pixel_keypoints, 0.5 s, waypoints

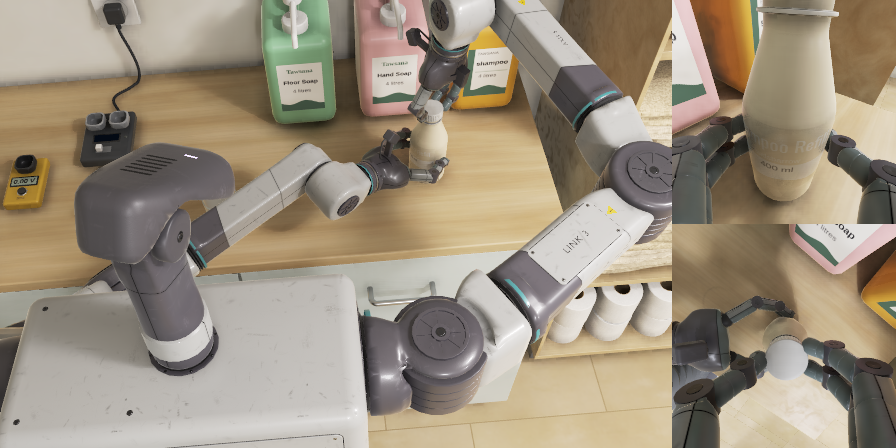R 166 -202 1274, -6 48 87, 71 -59 38, 30, tips 0 -23 145, 12 24 146, -12 24 146. L 168 -137 1367, 72 -35 60, 67 59 -46, 59, tips 0 40 145, 12 -36 147, -12 -36 146. Camera 1098, -5 -58 -81

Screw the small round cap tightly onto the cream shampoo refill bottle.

R596259500583324511603328492t500524490i500481494m500481494 L545419500600404503576376498t500473494i500522495m500522495
